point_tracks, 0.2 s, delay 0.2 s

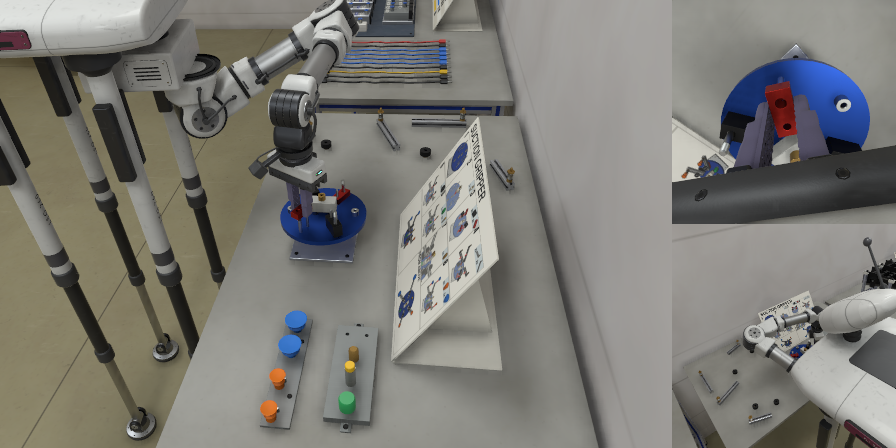R -71 -33 1122, 5 77 64, -79 -36 50, 20. Base. Camera 820, -5 -77 -63
0: (294.7, 156.9, 1.046)
1: (307.8, 210.0, 1.112)
2: (293.1, 203.4, 1.132)
base: (0.000, 0.000, 0.000)

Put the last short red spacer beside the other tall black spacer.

0: (294.7, 159.3, 1.048)
1: (304.1, 210.6, 1.120)
2: (296.7, 207.3, 1.129)
